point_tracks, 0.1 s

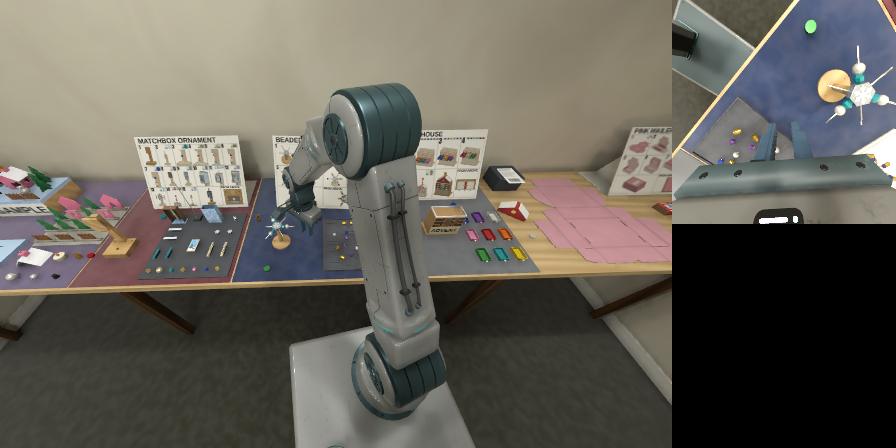R -101 22 765, -1 66 75, -78 -47 40, 20. Base. Camera 713, 0 -66 -75
0: (301.8, 204.0, 0.674)
1: (309.7, 232.3, 0.757)
2: (301.1, 226.6, 0.773)
base: (0.000, 0.000, 0.000)

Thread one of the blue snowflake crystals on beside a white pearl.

0: (321.8, 208.1, 0.683)
1: (327.2, 235.9, 0.764)
2: (319.0, 229.6, 0.782)
